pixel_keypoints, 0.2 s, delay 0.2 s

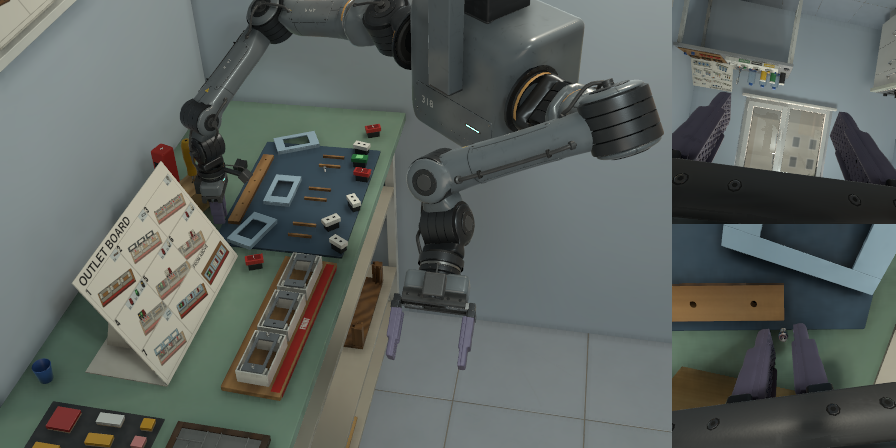R -292 -22 2272, 7 78 62, -7 62 -78, 20. L 133 193 1329, -19 92 -34, 96 11 -24, 94. Base. Camera 1403, -7 -78 -62

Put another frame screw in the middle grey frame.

R377428500384483497384490503 L601579500 B500500500
